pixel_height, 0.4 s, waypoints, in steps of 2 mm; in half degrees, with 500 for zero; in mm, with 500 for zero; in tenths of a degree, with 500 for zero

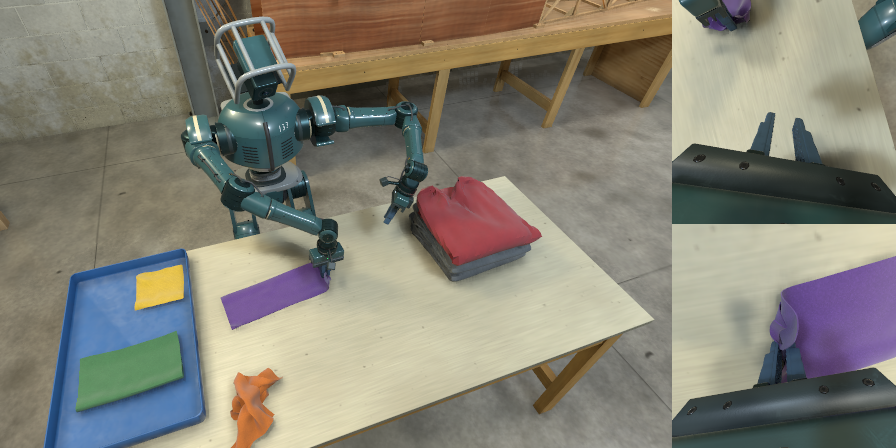R -37 1125 898, -7 100 -3, -92 -7 -39, 8. L 188 1011 1061, -39 91 -14, 14 21 97, 26. Base. Camera 1938, 0 70 71, 100 0 0

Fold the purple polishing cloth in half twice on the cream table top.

R323273404500500502497 L387217464 B500500500
